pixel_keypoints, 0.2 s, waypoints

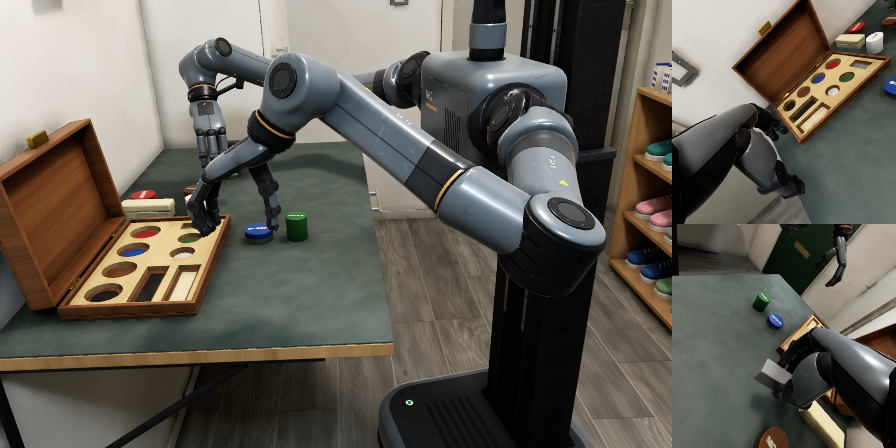R -259 -138 1283, 4 91 41, 24 39 -89, 21, tips 17 30 123, 25 67 124, 6 68 124, -14 63 121. L -136 -6 832, 5 91 41, 99 2 -15, 72, tips 17 -2 124, 28 -91 125, 6 -91 125, -17 -91 121. Base. Camera 1296, -4 -91 -41

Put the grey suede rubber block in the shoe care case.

R367330465374409461374415471t503520494i499487497m500492497r500500500 L395373500t500501499i500500500m500500500r500500500 B500500500
